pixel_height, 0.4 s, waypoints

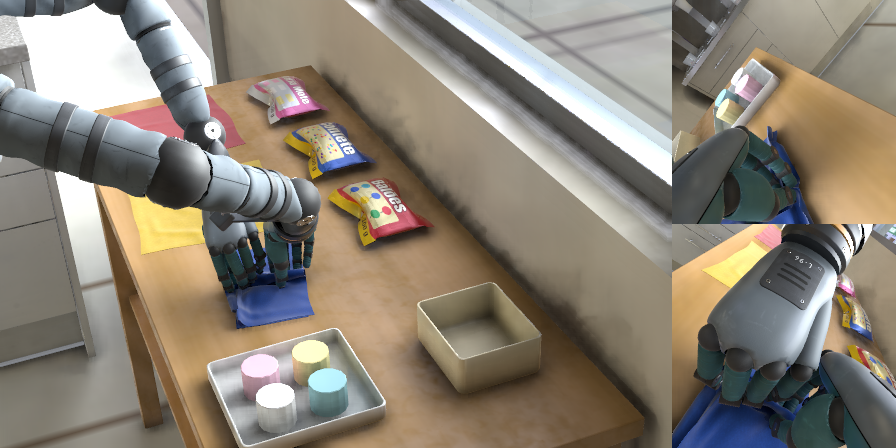R -143 925 1368, -6 100 3, -18 -4 98, 6, tips 15 38 123, 21 59 125, 4 60 125, -13 57 122, -27 59 109. L -214 924 1359, 13 99 -1, -18 3 98, 0, tips 13 -41 125, 21 -54 124, 2 -49 126, -13 -47 122, -28 -49 109. Camera 940, -3 52 85, 100 6 0

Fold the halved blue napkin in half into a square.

R278272018500500500498t500501500i500499500m500500500r500499500l500499500 L231284010500500501500t506466483i499513494m503511494r500499500l500500500
